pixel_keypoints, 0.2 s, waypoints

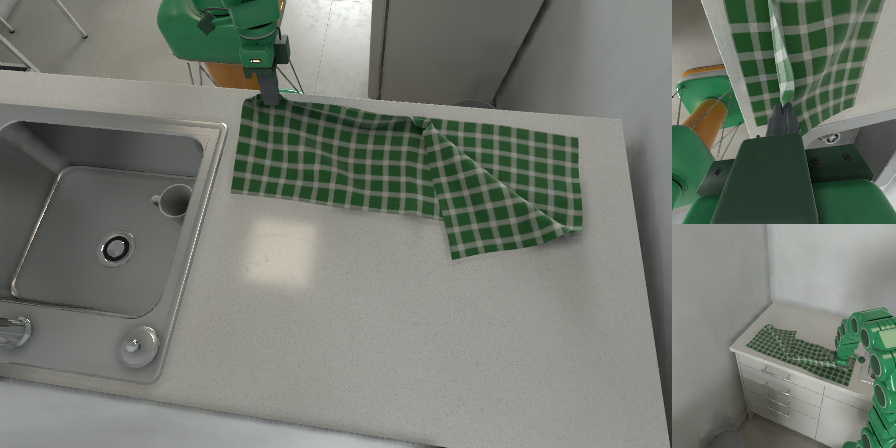R -123 -243 719, 3 53 84, -5 84 -53, 2. Camera 1564, -5 -35 -93

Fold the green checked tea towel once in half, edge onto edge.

R426237577438315563436324568
